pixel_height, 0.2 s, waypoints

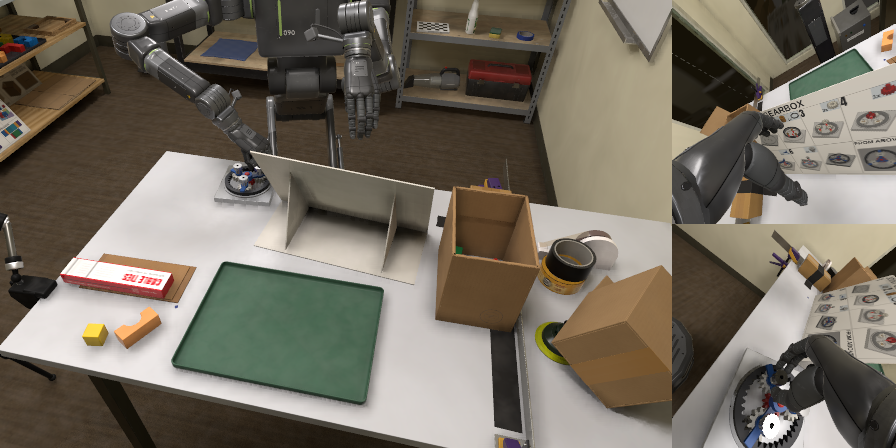R -208 804 1122, -1 100 0, 96 1 -27, 28, tips 15 25 124, 24 68 126, 6 68 125, -9 40 63, -22 40 57. L 49 566 980, 0 100 0, -11 0 99, 96, tips 15 12 123, 21 -106 124, 4 -106 125, -13 -107 122, -28 -104 102. Base. Camera 871, 1 67 74, 100 -2 0

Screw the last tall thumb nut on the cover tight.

R258166067500416499499t499501499i500500500m500500500r499500503l501500502 L351120305500500500500 B499500499
